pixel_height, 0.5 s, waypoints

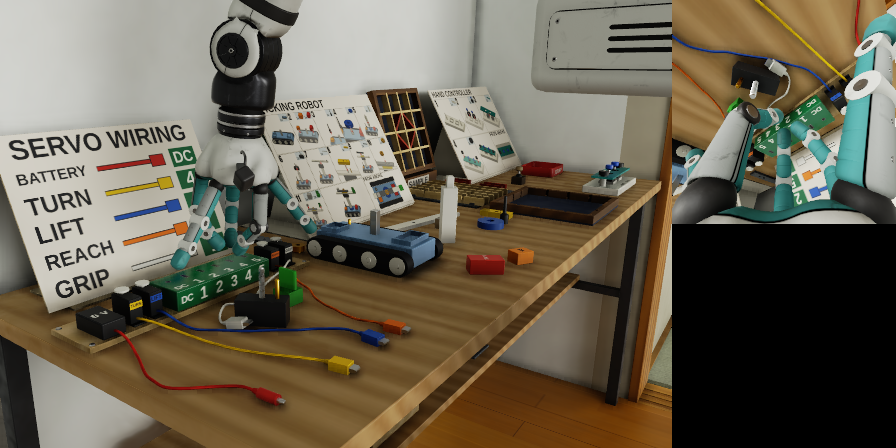R -139 234 781, -12 99 8, -74 -14 66, 15, tips 0 -15 145, 109 -36 133, 10 13 146, -9 12 146, -112 -37 129. Base. Camera 342, 0 26 97, 100 0 0

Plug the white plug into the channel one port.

R230263072505445503502t500498501i505499495m500500501r499502501l500500499
